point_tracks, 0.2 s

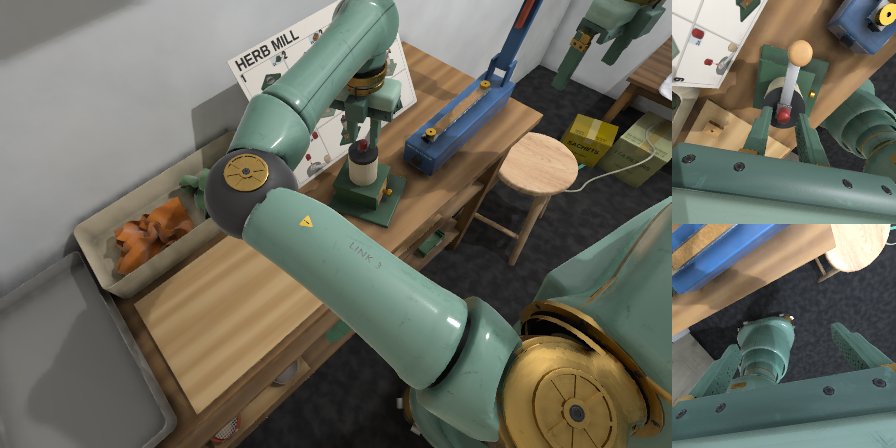R 437 -271 583, 7 50 86, 87 -45 19, 110. L 52 -162 629, 7 50 86, 92 31 -26, 30. Base. Camera 641, -7 -50 -86
0: (633.7, -8.1, 0.480)
1: (557.7, 81.1, 0.571)
2: (612.2, 54.5, 0.596)
10: (363.0, 81.2, 0.525)
11: (375.3, 139.9, 0.622)
12: (350.5, 133.5, 0.635)
base: (0.000, 0.000, 0.000)

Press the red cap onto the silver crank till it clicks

0: (634.0, -8.0, 0.480)
1: (557.8, 81.2, 0.571)
2: (612.4, 54.5, 0.596)
10: (366.2, 72.5, 0.495)
11: (378.7, 135.9, 0.591)
12: (352.7, 129.3, 0.604)
